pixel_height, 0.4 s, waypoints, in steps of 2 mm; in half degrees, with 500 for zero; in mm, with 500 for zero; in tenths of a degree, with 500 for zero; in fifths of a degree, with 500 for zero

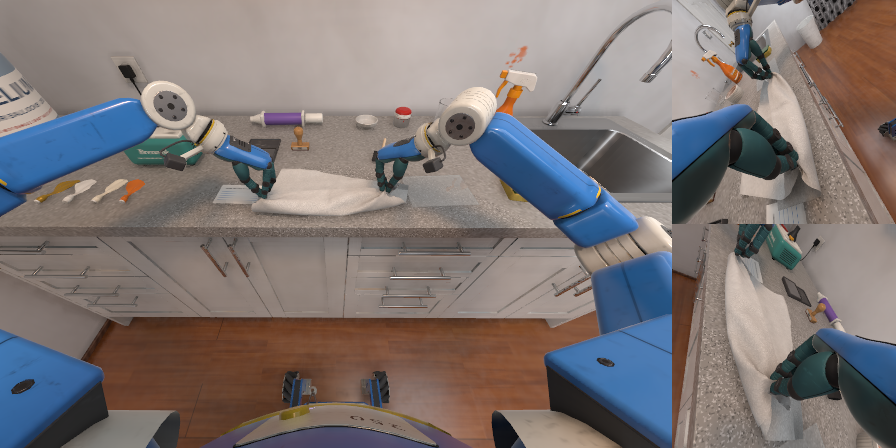R 125 354 432, -1 100 1, -74 -1 68, 0, tips 15 42 125, 22 53 126, 5 52 126. L -172 347 402, 0 100 1, -97 0 -26, 0, tips 14 -43 124, 22 -48 125, 6 -47 125. Base. Head 0 49. Camera 1324, 0 75 66, 100 0 0

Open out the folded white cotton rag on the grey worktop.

R387211471500500500500t504531485i497479490m500490494 L260221471500500500500t504473487i497519490m498509495 B500500500
